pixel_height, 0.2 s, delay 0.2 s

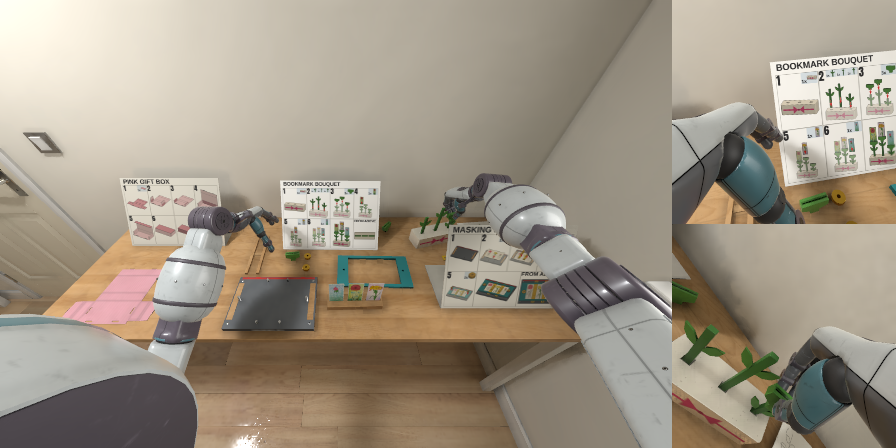R 509 611 756, 24 97 9, -28 -2 96, 9, tips 21 43 153, 29 73 154, 6 73 154. L -240 587 608, 46 88 9, 12 4 -99, 119, tips 21 14 152, 30 -130 153, 6 -130 155. Base. Head 19 42. Camera 752, 0 66 75, 100 0 0

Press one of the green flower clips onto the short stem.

R452213141500500500491t504534485i500477490m501488494 L271232165500500500500t500500500i500500500m500499500 B500500500
